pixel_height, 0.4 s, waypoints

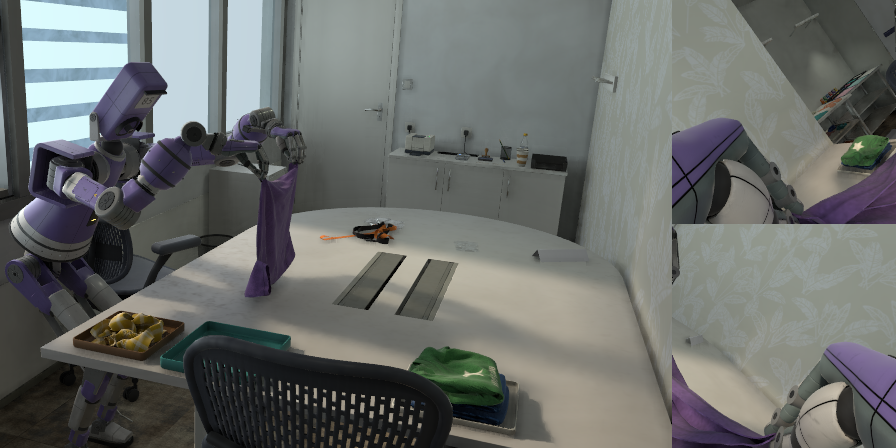R -190 367 1887, 50 86 11, 84 -52 18, 0, tips 14 43 125, 23 51 126, 4 46 125, -13 47 122. L -112 366 2139, 36 85 -38, -59 52 61, 0, tips 13 -39 125, 23 -50 126, 4 -52 126, -13 -47 122. Base. Camera 782, 1 26 97, 100 -6 0

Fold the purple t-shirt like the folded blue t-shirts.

R280159462501506491500t505530486i496479490m502492495r500501500 L311146465494495493500t505468485i496519491m501510494r500500500
